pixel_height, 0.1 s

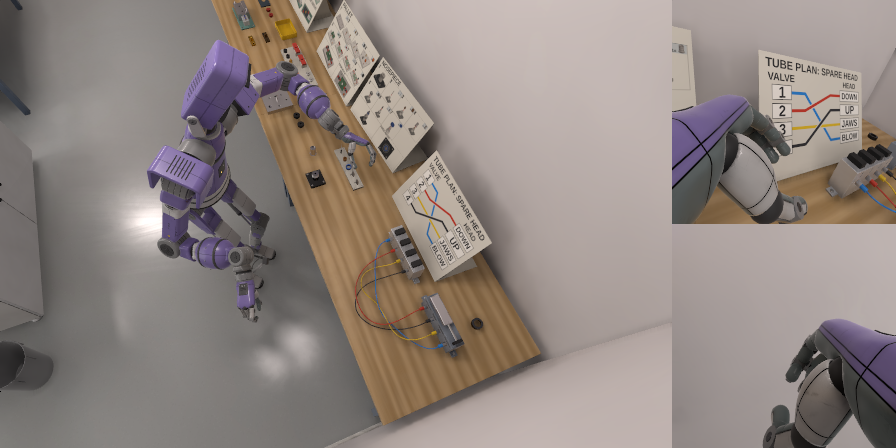R -249 1434 358, 26 84 -47, -6 -47 -88, 16, tips 17 25 107, 17 69 108, 6 44 74, -10 40 66. L 135 1319 940, 18 60 -78, -98 14 -12, 46, tips 15 -17 124, 21 -78 125, 4 -78 125, -12 -79 122. Base. Camera 1514, 2 89 45, 100 -2 0

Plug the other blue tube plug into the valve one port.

R257314080500500500501t501500500i500500500m500500500r500500500 L374155207515500499501t500501500i500501500m500499500r500500500 B500500500
